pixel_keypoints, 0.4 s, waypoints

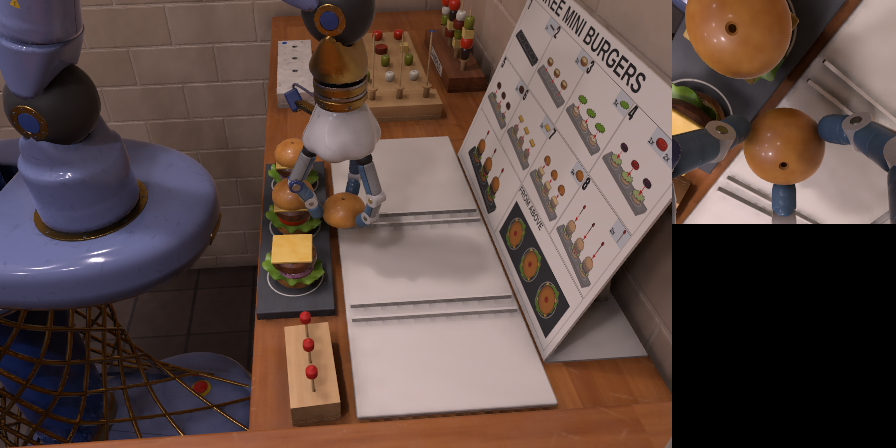R 10 -25 726, 3 76 65, 98 -15 13, 52, tips 0 -34 147, 30 17 147, -29 17 147. Base. Camera 1435, -2 -76 -65

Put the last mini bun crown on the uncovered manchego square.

R452382431436512439483502438t500503500i495497499m504497499
